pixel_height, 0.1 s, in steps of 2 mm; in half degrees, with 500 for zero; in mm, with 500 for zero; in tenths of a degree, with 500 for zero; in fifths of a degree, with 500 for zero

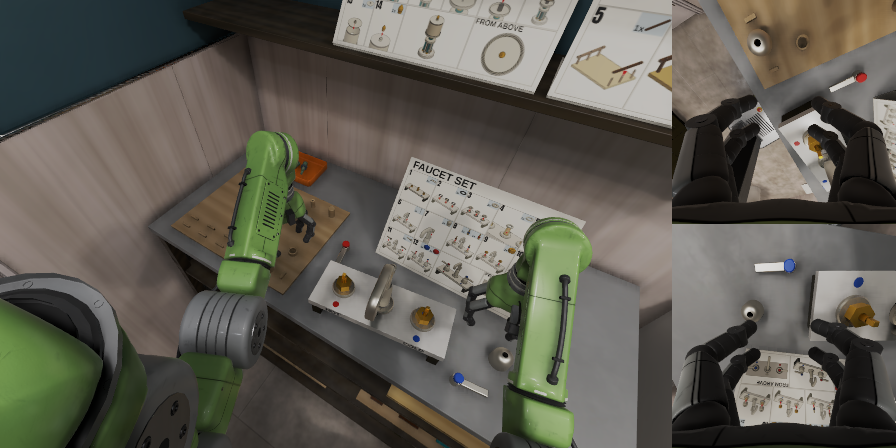R 321 636 291, -1 100 0, -91 -1 40, 59, tips 19 -37 147, 18 38 147, -18 38 147, -18 -38 147. L -115 614 484, 0 100 0, 84 0 53, 60, tips 19 38 147, 18 -38 147, -18 -37 147, -18 38 146. Base. Head 20 49. Camera 1604, 0 75 66, 100 0 0

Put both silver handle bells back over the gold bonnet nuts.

R509332471500501499501t500500500i500501500m500500500r500500500 L270238483500475500500t500500500i500500500m500500500r500500500 B500500500
